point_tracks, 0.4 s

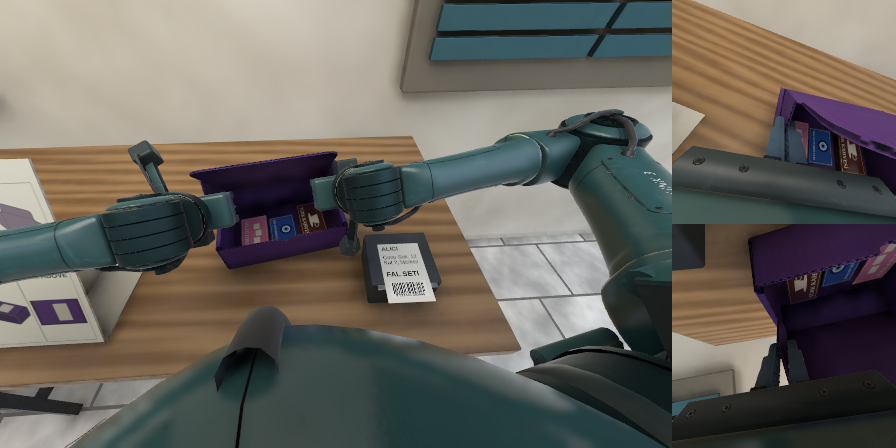R 0 -72 479, -20 -18 96, -97 19 -17, 12. L -222 -30 441, -20 -18 96, 97 -19 17, 2. Base. Head -14 49. Camera 1229, 0 -66 -75
0: (351.4, 188.8, 0.364)
1: (342.9, 184.5, 0.482)
2: (327.0, 187.2, 0.476)
10: (185.1, 216.3, 0.325)
11: (217.5, 205.0, 0.442)
12: (204.5, 207.2, 0.439)
base: (0.000, 0.000, 0.000)
head: (-0.251, 0.851)

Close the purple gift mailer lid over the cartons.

0: (355.3, 188.1, 0.343)
1: (349.2, 183.8, 0.462)
2: (325.1, 187.3, 0.454)
10: (185.1, 216.7, 0.325)
11: (216.9, 205.1, 0.442)
12: (205.0, 207.1, 0.439)
